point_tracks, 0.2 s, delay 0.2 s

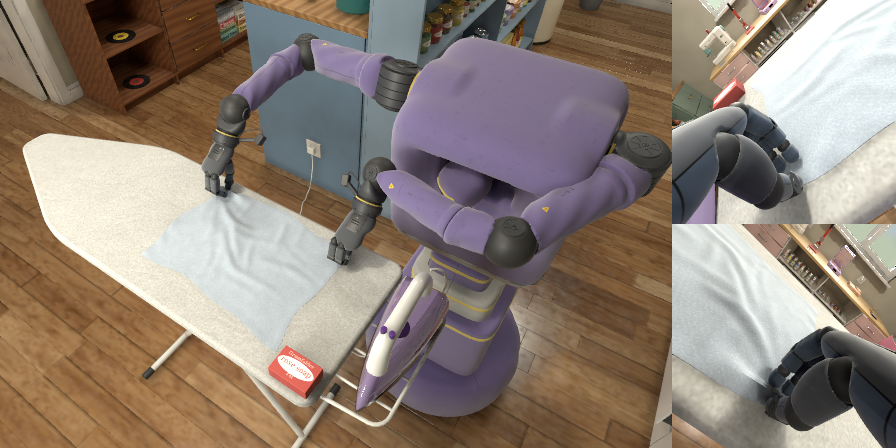R -284 -89 1187, -1 68 74, -56 61 -56, 8, tips 16 27 106, 26 51 107, 7 51 107. L 19 69 1045, -1 68 74, 56 -60 56, 10, tips 16 -26 105, 26 -52 106, 7 -52 106. Camera 1713, 0 -67 -74
0: (214.5, 150.6, 1.099)
1: (226.9, 184.8, 1.195)
2: (219.1, 191.1, 1.179)
3: (0.016, 0.027, 0.106)
4: (0.026, 0.051, 0.107)
5: (0.007, 0.051, 0.107)
10: (345.0, 216.8, 0.957)
11: (347.4, 249.4, 1.053)
12: (340.0, 258.1, 1.036)
13: (0.016, -0.026, 0.105)
14: (0.026, -0.052, 0.106)
15: (0.007, -0.052, 0.106)

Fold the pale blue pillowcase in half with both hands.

0: (215.3, 152.0, 1.105)
1: (226.9, 186.7, 1.199)
2: (221.4, 191.1, 1.188)
3: (0.016, 0.036, 0.106)
4: (0.026, 0.044, 0.107)
5: (0.007, 0.051, 0.106)
10: (345.3, 217.8, 0.961)
11: (346.9, 251.5, 1.055)
12: (341.9, 257.3, 1.043)
13: (0.017, -0.033, 0.106)
14: (0.026, -0.045, 0.107)
15: (0.007, -0.045, 0.107)
